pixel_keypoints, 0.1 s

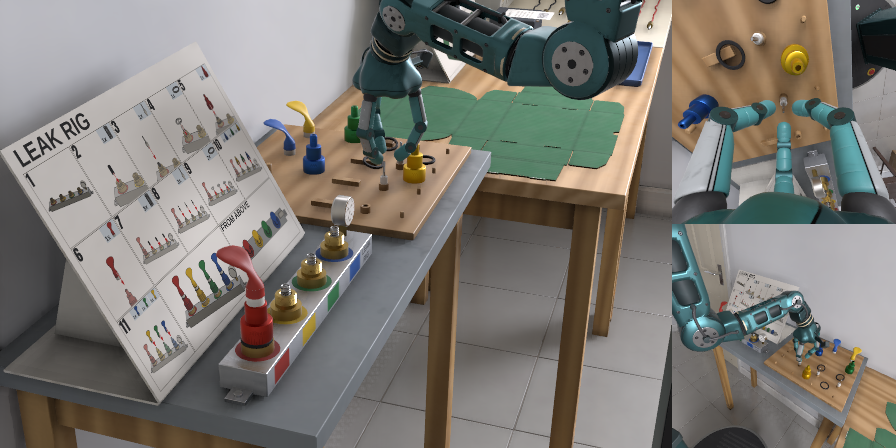R 74 -110 1485, 0 90 43, 35 40 -85, 24, tips 0 -21 152, 18 10 153, -17 10 153. Base. Camera 605, 0 -90 -43

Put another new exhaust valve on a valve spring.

R550274500543382501555399499t500501500i500500500m500500500 B500500500
